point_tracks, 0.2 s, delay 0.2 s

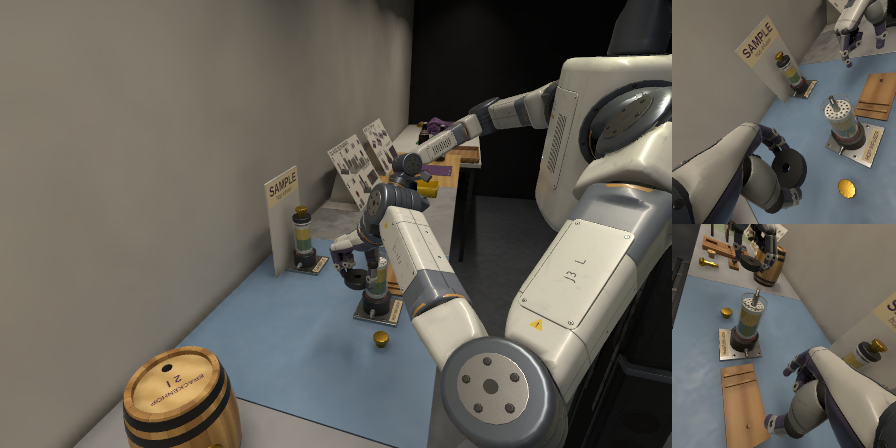R 155 34 1045, 12 95 27, -86 23 -45, 41, tips 15 8 125, 15 85 126, 6 43 74, -10 40 66, -21 39 60. L 46 112 740, 4 91 42, 64 30 -70, 52, tips 15 -13 124, 24 -81 125, 6 -80 125, -11 -42 56, -22 -42 51. Base. Camera 608, -4 -91 -42
0: (383.2, 195.5, 1.012)
1: (394.4, 231.9, 1.058)
2: (378.3, 236.9, 1.031)
3: (0.015, 0.008, 0.125)
4: (0.015, 0.085, 0.126)
5: (0.006, 0.043, 0.074)
6: (-0.010, 0.040, 0.066)
7: (-0.021, 0.039, 0.060)
10: (356.2, 224.8, 0.689)
11: (368.9, 282.8, 0.714)
12: (345.5, 269.1, 0.765)
13: (0.015, -0.013, 0.124)
14: (0.024, -0.081, 0.125)
15: (0.006, -0.080, 0.125)
16: (-0.011, -0.042, 0.056)
17: (-0.022, -0.042, 0.051)
base: (0.000, 0.000, 0.000)

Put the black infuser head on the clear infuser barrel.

4: (0.015, 0.086, 0.126)
5: (0.007, 0.043, 0.074)
10: (365.8, 199.8, 0.725)
11: (375.2, 254.7, 0.755)
12: (357.0, 245.6, 0.796)
13: (0.016, -0.028, 0.123)
14: (0.023, -0.072, 0.124)
15: (0.006, -0.073, 0.123)
16: (-0.011, -0.043, 0.056)
17: (-0.021, -0.041, 0.052)
base: (0.000, 0.000, 0.001)
